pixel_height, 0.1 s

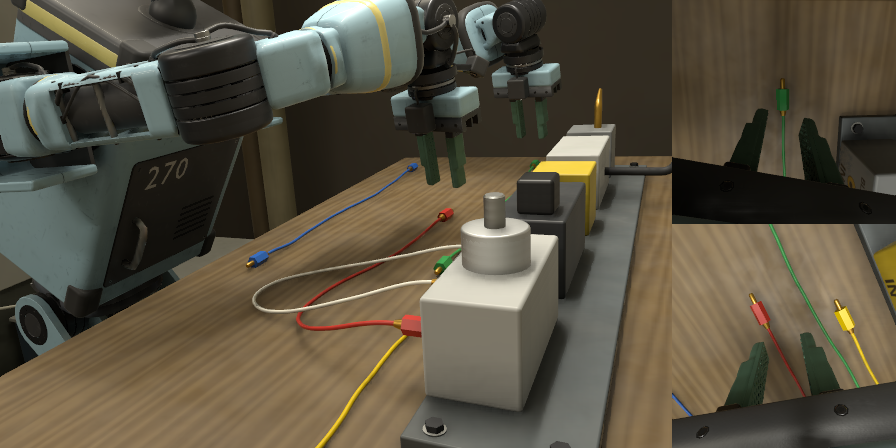R 136 189 861, 12 99 12, 71 0 -70, 32. L 354 188 1187, 14 98 17, 76 0 -65, 32. Base. Camera 263, -3 27 96, 100 9 0

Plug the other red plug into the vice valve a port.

R443179066500488499501 L533134066498487501500 B500500500
